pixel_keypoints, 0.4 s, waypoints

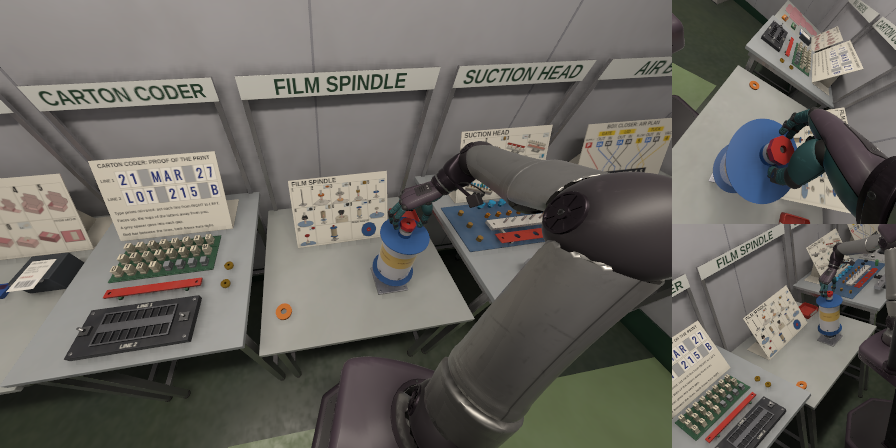R 213 0 660, 1 67 74, -100 0 1, 55, tips 15 12 124, 24 82 126, 6 82 125, -10 41 62, -22 39 56. Base. Head 13 48. Camera 827, 0 -67 -74

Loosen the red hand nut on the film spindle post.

R581451499579508472563488525t500500500i500500500m500498500r500500503l501500503 B500500500 E500500
